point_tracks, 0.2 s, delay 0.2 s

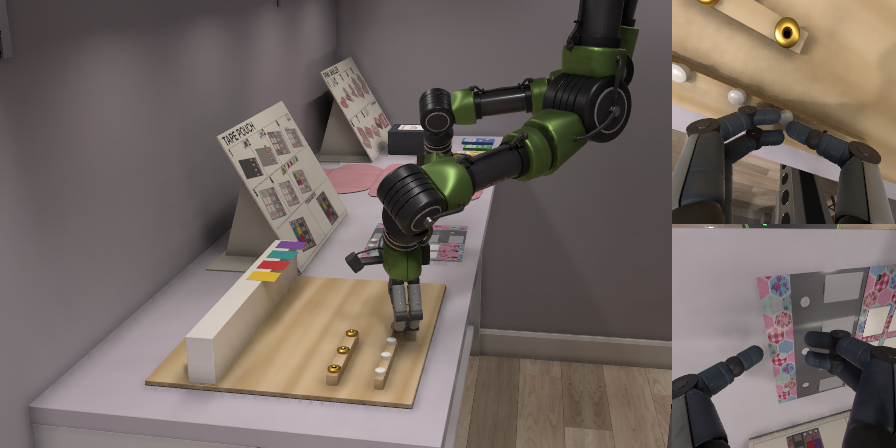R 221 -20 1858, -1 100 9, -19 8 -98, 40, tips 0 -29 130, 12 28 130, -12 28 131. L 101 158 1295, 3 95 30, -12 -29 95, 2, tips 0 11 129, 12 -12 131, -12 -6 129. Base. Camera 562, -3 -96 -29
0: (437.0, 159.3, 1.847)
1: (436.6, 213.0, 1.887)
2: (434.5, 215.0, 1.828)
3: (0.000, -0.029, 0.130)
4: (0.012, 0.028, 0.130)
5: (-0.012, 0.028, 0.131)
10: (400.5, 252.4, 1.259)
11: (399.4, 323.4, 1.305)
12: (402.2, 329.3, 1.284)
13: (0.000, 0.011, 0.129)
14: (0.012, -0.012, 0.131)
15: (-0.012, -0.006, 0.129)
base: (0.000, 0.000, 0.000)

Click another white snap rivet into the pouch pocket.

0: (437.0, 159.3, 1.847)
1: (436.7, 213.0, 1.887)
2: (434.5, 215.0, 1.828)
3: (0.000, -0.030, 0.130)
10: (397.9, 222.4, 1.267)
11: (397.2, 294.3, 1.312)
12: (399.4, 299.2, 1.293)
13: (0.000, 0.007, 0.127)
14: (0.012, -0.006, 0.128)
